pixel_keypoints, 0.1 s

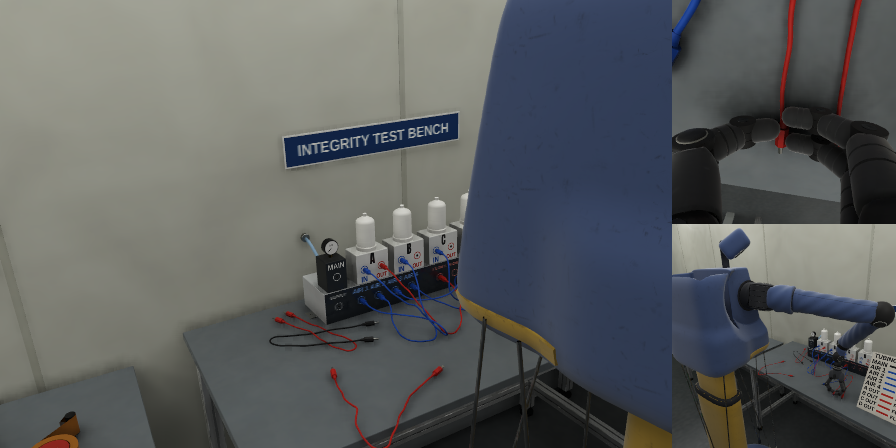R 574 279 1525, 14 97 21, 79 -24 56, 3, tips 0 -16 159, 15 7 160, -15 13 161. Base. Camera 799, -6 -94 -32

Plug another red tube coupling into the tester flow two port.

R699581498701642499704640496t500520487i500485491m500482490
